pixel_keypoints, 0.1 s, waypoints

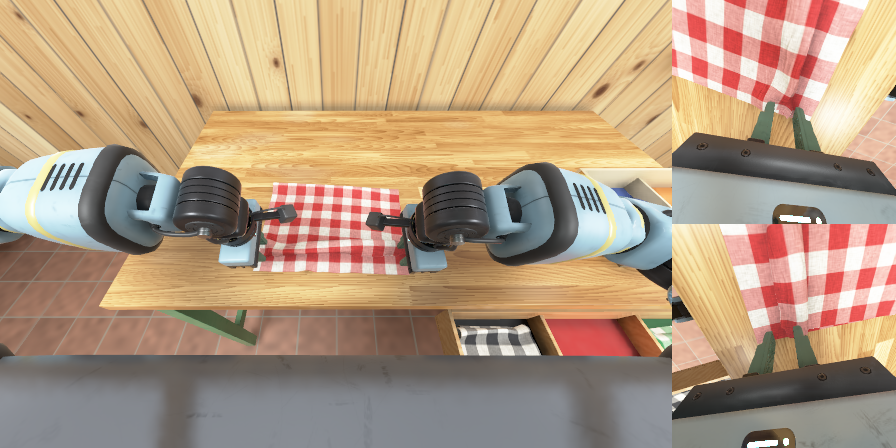R 144 62 471, -1 39 92, -3 -92 39, 27. L -161 54 477, 0 39 92, 3 92 -39, 27. Base. Head 0 55. Camera 1249, 0 -57 -82

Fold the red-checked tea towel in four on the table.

R599504457576554466572521467 L392498453416548463419516465 B500500500 E499500
